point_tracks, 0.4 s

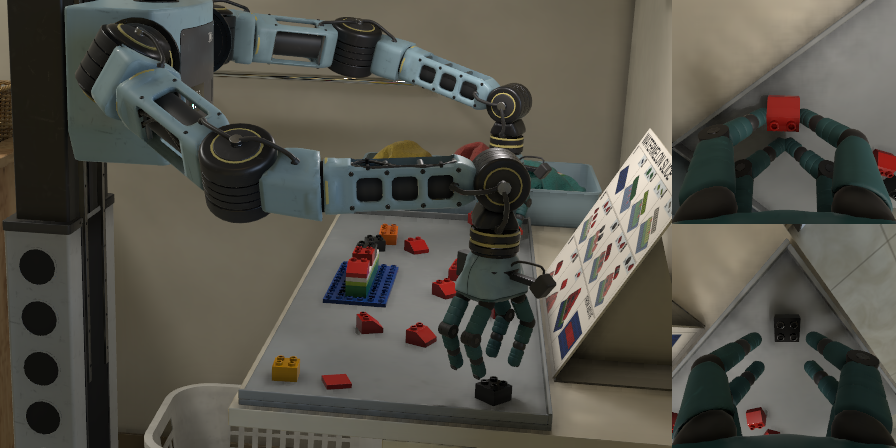R 183 161 1364, -3 96 26, -77 14 -62, 45, tips 18 -31 131, 19 31 131, -19 31 132, -19 -31 131. L 297 1 2021, -3 97 26, -67 17 -72, 25, tips 19 20 130, 19 -21 131, -19 -3 129, -19 6 129. Base. Camera 559, 3 -97 -26
0: (492.1, 261.4, 1.333)
1: (503.4, 349.9, 1.384)
2: (466.5, 361.4, 1.343)
3: (0.018, -0.031, 0.131)
4: (0.019, 0.031, 0.131)
5: (-0.019, 0.031, 0.132)
6: (-0.019, -0.031, 0.131)
10: (504.4, 158.4, 1.989)
11: (492.7, 225.7, 2.004)
12: (506.9, 221.4, 2.037)
13: (0.019, 0.020, 0.130)
14: (0.019, -0.021, 0.131)
15: (-0.019, -0.003, 0.129)
16: (-0.019, 0.006, 0.129)
base: (0.000, 0.000, 0.000)

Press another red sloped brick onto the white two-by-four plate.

0: (492.2, 261.5, 1.333)
1: (503.5, 350.0, 1.384)
2: (466.7, 361.5, 1.344)
5: (-0.019, 0.032, 0.132)
6: (-0.019, -0.032, 0.131)
10: (504.7, 151.4, 1.987)
11: (495.3, 218.2, 2.007)
12: (504.7, 215.4, 2.029)
13: (0.019, -0.007, 0.117)
14: (0.019, 0.021, 0.105)
15: (-0.019, 0.030, 0.101)
16: (-0.019, -0.028, 0.102)
